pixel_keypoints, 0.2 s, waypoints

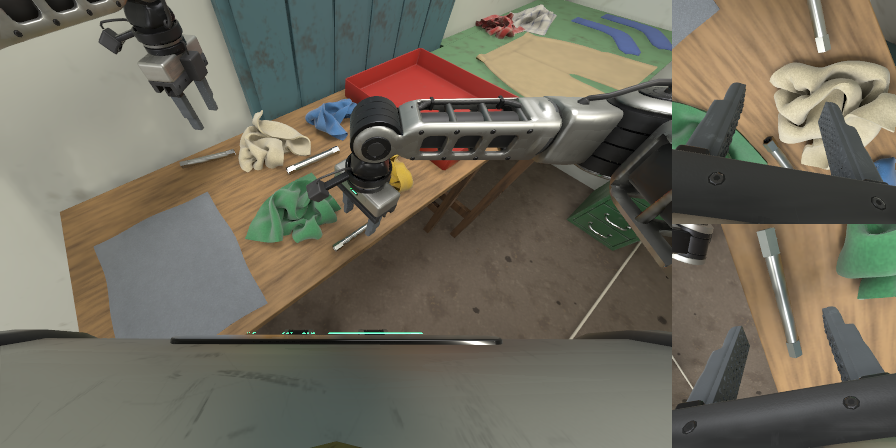R 48 -12 461, 0 50 87, -61 -69 40, 59. L -286 -239 485, 0 50 86, 17 -85 49, 59. Base. Head 0 60. Camera 1266, 0 -50 -87

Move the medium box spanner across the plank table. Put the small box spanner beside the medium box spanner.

R528436518533511517511475511 L330255556370329540359359549 B500500500
